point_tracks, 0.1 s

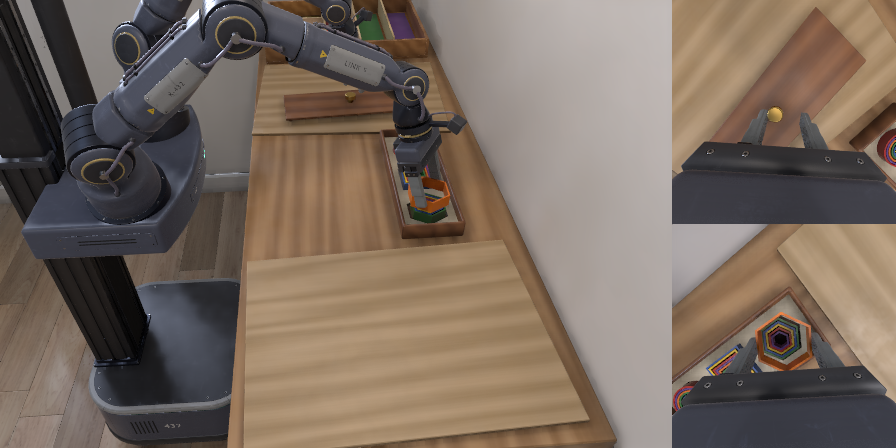R 183 -69 1073, 28 80 53, -46 60 -65, 74. L 47 -361 1394, 21 60 78, 68 48 -55, 46. Base. Camera 750, -1 -74 -67
0: (415.4, 134.4, 1.009)
1: (435.6, 175.3, 1.104)
2: (418.8, 201.8, 1.043)
10: (344.4, 42.7, 1.301)
11: (362.5, 87.0, 1.376)
12: (344.5, 78.2, 1.413)
base: (0.000, 0.000, 0.000)

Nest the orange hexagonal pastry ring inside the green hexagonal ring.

0: (417.1, 138.5, 1.021)
1: (436.7, 178.4, 1.115)
2: (421.8, 203.9, 1.057)
10: (342.2, 45.0, 1.314)
11: (359.8, 88.4, 1.391)
12: (340.9, 80.0, 1.426)
